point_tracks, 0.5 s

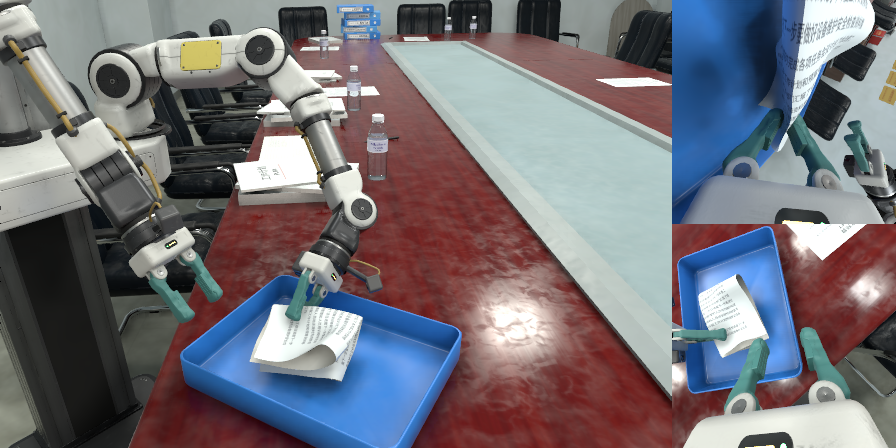R -179 99 664, 57 82 4, -50 39 -77, 36. L -59 138 787, -47 80 -38, -32 -55 -77, 2. Camera 535, -2 -90 -44
0: (142.1, 223.2, 0.659)
1: (211.4, 289.0, 0.685)
2: (180.5, 310.8, 0.642)
10: (333.1, 249.4, 0.833)
11: (293.4, 310.3, 0.779)
12: (298.9, 316.4, 0.796)

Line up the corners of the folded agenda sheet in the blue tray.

0: (141.8, 223.2, 0.658)
1: (211.2, 289.0, 0.685)
2: (180.3, 310.9, 0.642)
10: (342.4, 241.0, 0.843)
11: (308.1, 307.1, 0.819)
12: (314.6, 309.7, 0.836)
